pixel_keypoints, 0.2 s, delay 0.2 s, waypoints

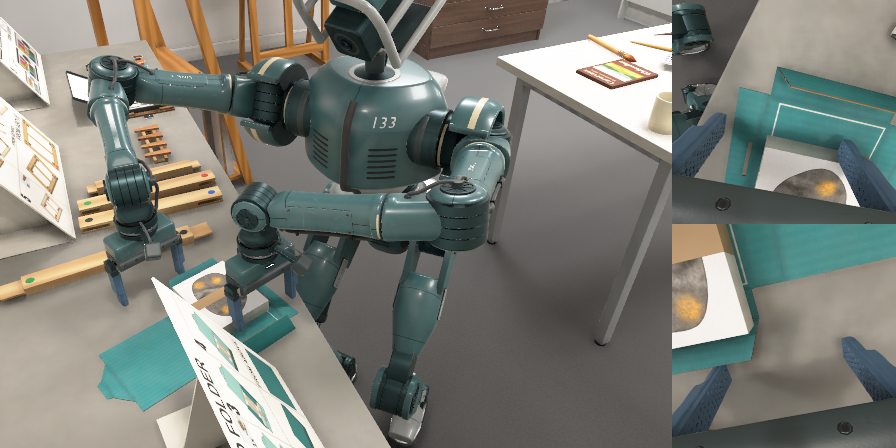R -331 105 1076, -1 79 61, -72 42 -56, 104. L -123 142 1034, 0 80 59, -72 41 -56, 104. Base. Camera 761, 0 -80 -60

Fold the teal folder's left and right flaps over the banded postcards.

R302506496345564494292621477 L427539495398639503454587502 B501500500
